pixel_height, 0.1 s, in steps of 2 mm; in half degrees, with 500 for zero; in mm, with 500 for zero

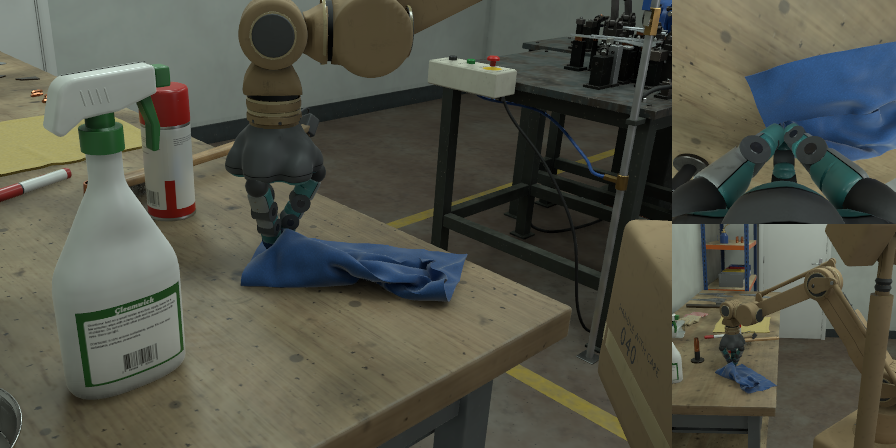R -64 322 760, 0 100 0, 63 0 -77, 1, tips 0 -10 119, 9 5 120, -11 6 121. Camera 1273, 1 39 92, 100 -2 0

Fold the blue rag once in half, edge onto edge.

R274222474500499500499t500518487i480488482m520489483
